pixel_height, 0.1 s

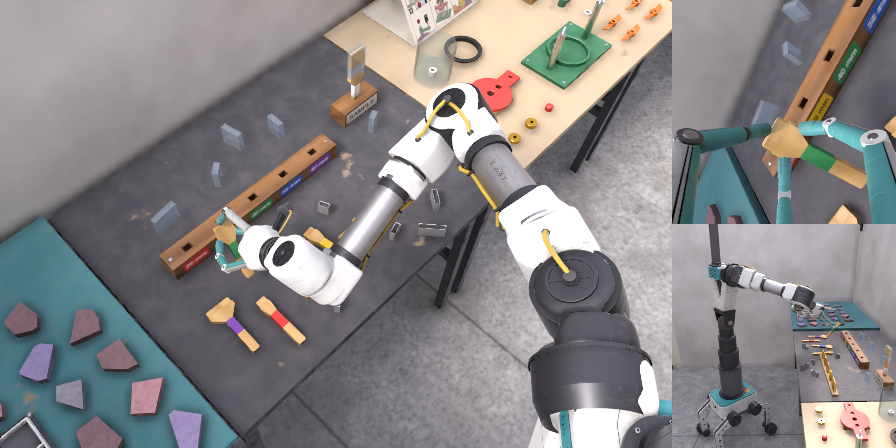R -216 1053 649, -54 60 58, 39 80 -46, 34, tips 0 -22 199, 21 12 199, -21 13 199. Base. Camera 1188, 0 84 54, 100 0 0

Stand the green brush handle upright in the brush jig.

R233195161528497525485t500510497i485492495m514492496 B500500500
